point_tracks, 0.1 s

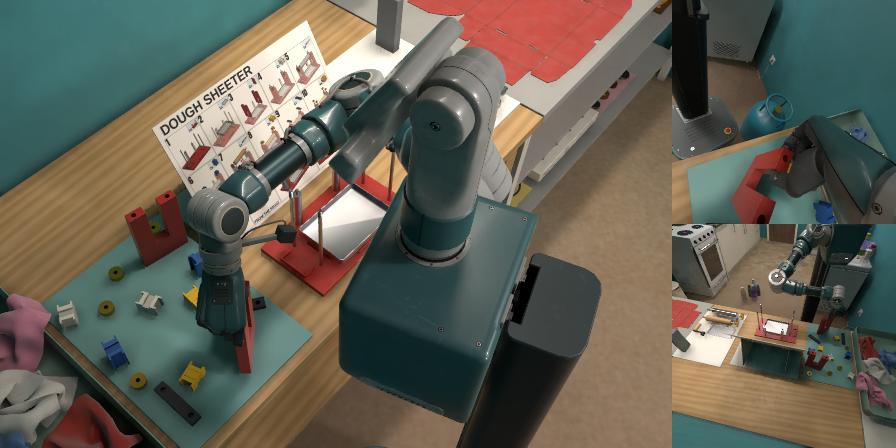R -160 173 1200, 0 49 87, 1 87 -49, 18, tips 15 22 124, 15 65 125, 6 45 62, -10 42 56, -22 41 51. Base. Camera 1220, 0 -60 -80
0: (229.0, 298.4, 1.096)
1: (239.1, 316.7, 1.210)
2: (237.8, 338.3, 1.191)
3: (0.015, 0.022, 0.124)
4: (0.015, 0.065, 0.125)
5: (0.006, 0.045, 0.062)
6: (-0.010, 0.042, 0.056)
7: (-0.022, 0.041, 0.051)
base: (0.000, 0.000, 0.000)

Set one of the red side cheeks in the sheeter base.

0: (228.1, 295.9, 1.090)
1: (238.1, 318.3, 1.200)
2: (237.3, 331.4, 1.189)
3: (0.019, 0.061, 0.109)
4: (0.022, 0.030, 0.107)
6: (-0.010, 0.043, 0.056)
7: (-0.021, 0.041, 0.052)
